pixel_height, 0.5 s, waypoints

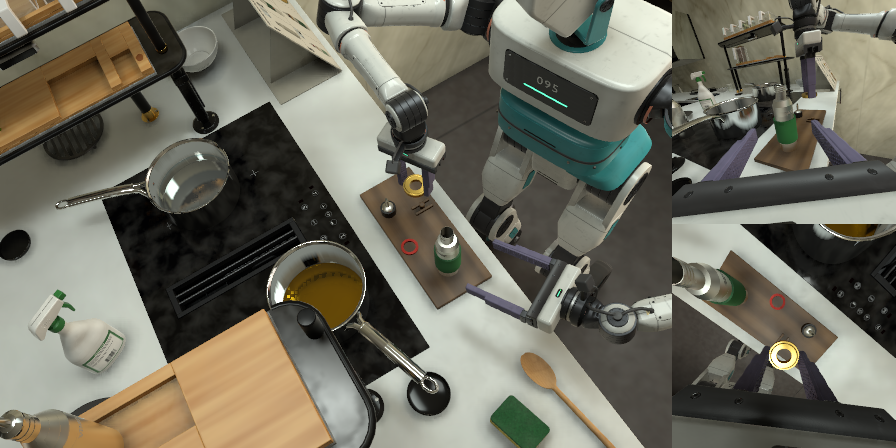R -29 1159 697, 0 100 1, -85 0 53, 52. L 99 1168 494, -81 17 55, 56 0 83, 100. Base. Camera 1281, -15 87 46, 98 17 0

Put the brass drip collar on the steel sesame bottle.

R439213209500535500490 L485267112 B500500500
